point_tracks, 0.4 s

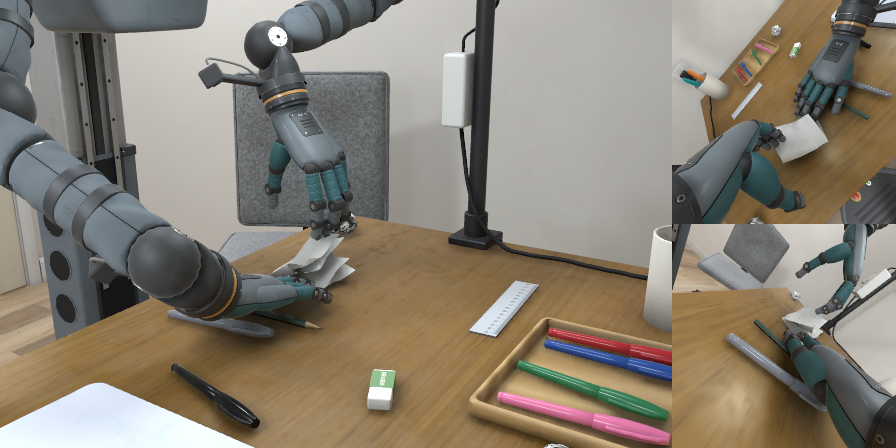R -84 150 806, 19 87 46, 42 -49 76, 33, tips 55 104 74, 26 147 93, 4 157 97, -18 146 97, -40 123 85. L -53 -13 939, -13 89 44, -68 -40 61, 80, tips 15 1 124, 21 -95 125, 4 -94 125, -12 -95 121, -28 -96 107. Camera 1085, -2 -95 -30
0: (233.8, 266.8, 0.751)
1: (248.6, 371.4, 0.786)
2: (272.2, 341.5, 0.826)
3: (0.055, 0.104, 0.074)
4: (0.026, 0.147, 0.093)
5: (0.004, 0.157, 0.097)
6: (-0.018, 0.146, 0.097)
7: (-0.040, 0.123, 0.085)
10: (305.1, 126.4, 0.886)
11: (271.0, 198.3, 0.970)
12: (320.5, 228.4, 0.908)
13: (0.015, 0.001, 0.124)
14: (0.021, -0.095, 0.125)
15: (0.004, -0.094, 0.125)
16: (-0.012, -0.095, 0.121)
17: (-0.028, -0.096, 0.107)

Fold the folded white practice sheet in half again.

0: (234.7, 269.7, 0.754)
1: (248.0, 374.1, 0.788)
2: (270.3, 347.1, 0.826)
3: (0.056, 0.104, 0.074)
4: (0.027, 0.143, 0.097)
5: (0.004, 0.153, 0.102)
6: (-0.018, 0.145, 0.097)
10: (306.2, 139.1, 0.893)
11: (275.2, 212.8, 0.974)
12: (324.6, 240.2, 0.910)
